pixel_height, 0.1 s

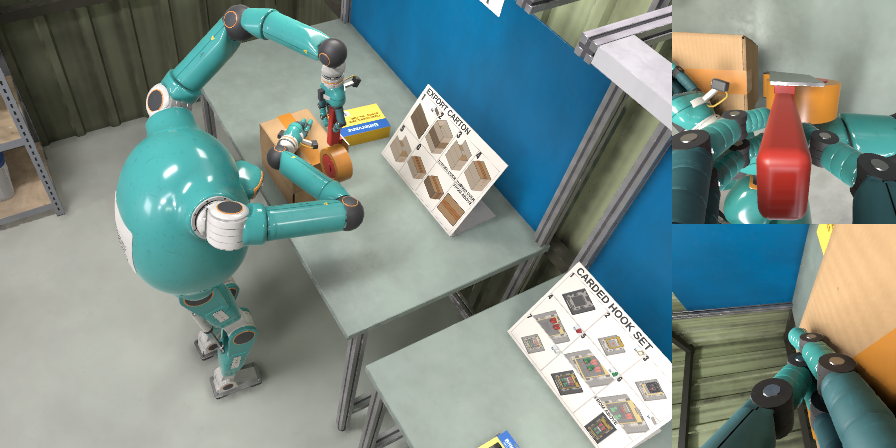R -18 1353 1504, 32 19 93, -6 98 -18, 0, tips 0 21 143, 12 12 156, -12 17 157. L 60 1162 1279, 6 100 0, 48 -3 -88, 15, tips 0 16 145, 12 -16 146, -12 -16 147. Base. Camera 1571, 5 78 62, 100 -6 0

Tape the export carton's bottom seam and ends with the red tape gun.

R305121209500500501500t500518487i500487497m500495499 L332126398501500500485t500467480i500523490m500524489 B500500500
